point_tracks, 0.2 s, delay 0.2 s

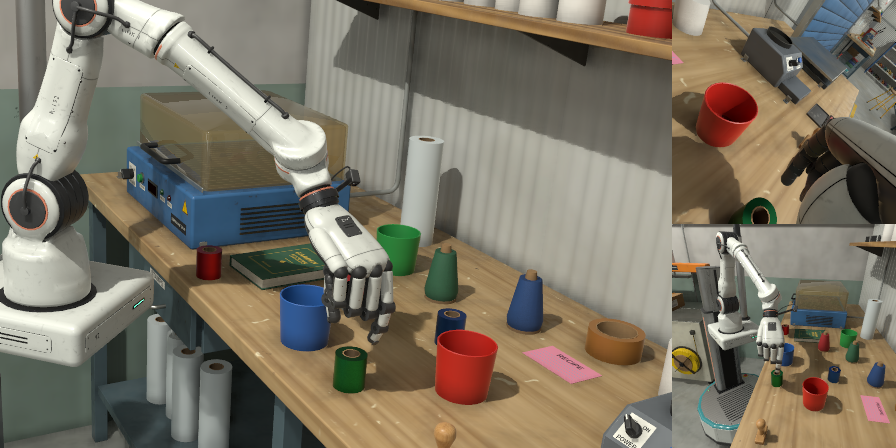R 29 160 1434, -8 95 31, 69 28 -67, 44, tips 21 21 176, 22 112 178, 9 62 105, -14 57 94, -31 56 85. Camera 715, 8 -95 -31
0: (359.7, 252.5, 1.396)
1: (339.4, 314.6, 1.455)
2: (367.1, 328.6, 1.412)
3: (0.021, 0.021, 0.176)
4: (0.022, 0.112, 0.178)
5: (0.009, 0.062, 0.105)
6: (-0.014, 0.057, 0.094)
7: (-0.031, 0.056, 0.085)

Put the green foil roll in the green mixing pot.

0: (361.6, 253.8, 1.400)
1: (341.4, 315.6, 1.459)
2: (368.8, 329.7, 1.416)
7: (-0.030, 0.056, 0.085)
